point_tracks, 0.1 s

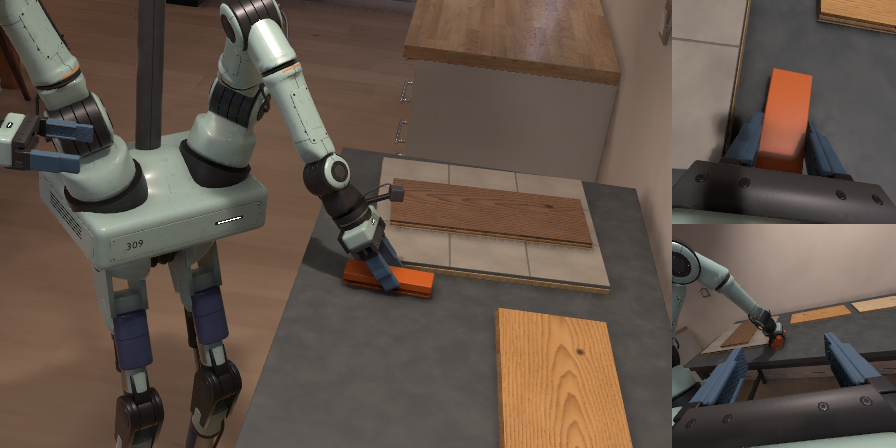R -408 -120 1572, 99 12 10, 2 53 -85, 94. L 102 91 1795, 53 79 31, -19 46 -87, 50. Camera 968, 8 -87 -49
0: (0.9, 137.4, 1.560)
1: (85.0, 131.0, 1.620)
2: (70.4, 164.5, 1.523)
10: (356.6, 220.9, 1.758)
11: (388.4, 283.2, 1.765)
12: (393.7, 263.8, 1.825)

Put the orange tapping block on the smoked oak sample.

0: (1.0, 137.3, 1.560)
1: (85.1, 131.0, 1.620)
2: (70.5, 164.4, 1.524)
10: (357.8, 204.8, 1.742)
11: (390.2, 266.3, 1.753)
12: (394.8, 250.0, 1.805)
